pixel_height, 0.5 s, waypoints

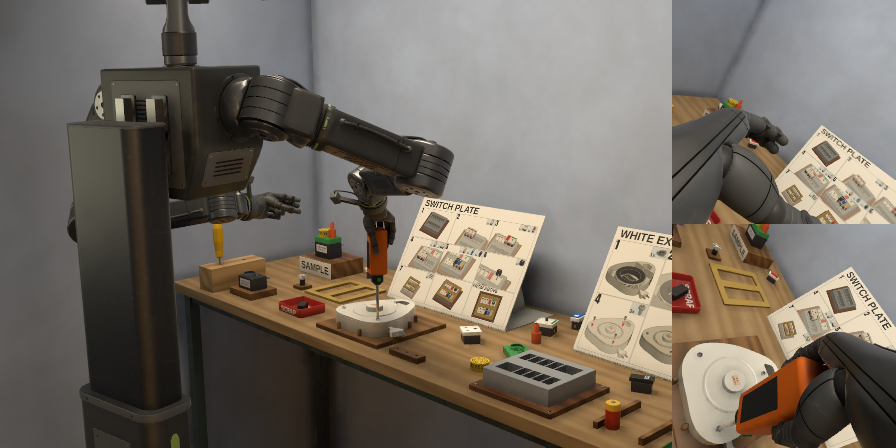R 76 444 1932, -1 100 -1, 28 2 96, 36, tips 0 19 103, 18 65 107, 7 69 106, -11 67 102, -23 66 92. L -106 358 2020, 96 25 9, 7 7 -99, 70, tips 12 2 104, 20 -81 105, 5 -81 105, -8 -34 55, -18 -33 50. Base. Camera 669, -1 20 98, 100 3 0

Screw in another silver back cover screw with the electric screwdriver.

R374246226499478500485t525533488i498497499m496476492r499495499l500500500 L295206311501500500501t500500500i500500500m500500500r500500499l500500500 B500500500
